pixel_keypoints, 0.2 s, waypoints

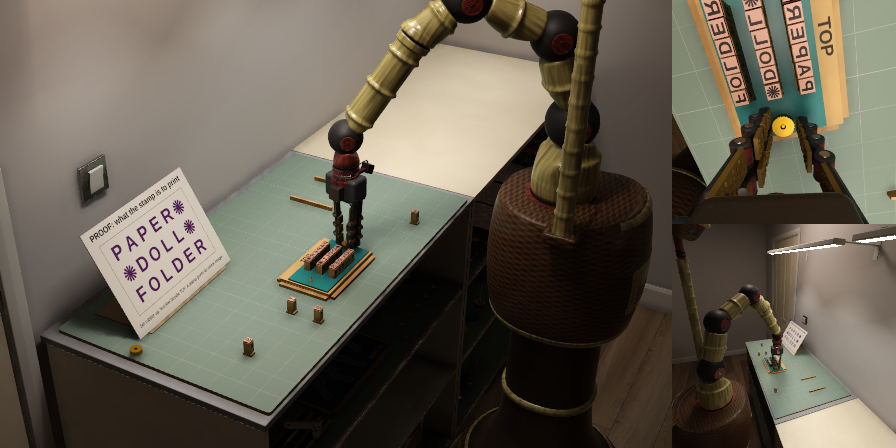R 25 36 2411, 1 86 51, -77 -32 55, 29. Base. Camera 2228, 0 -86 -51

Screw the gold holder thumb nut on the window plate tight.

R509457500519521504500519496 B500500500
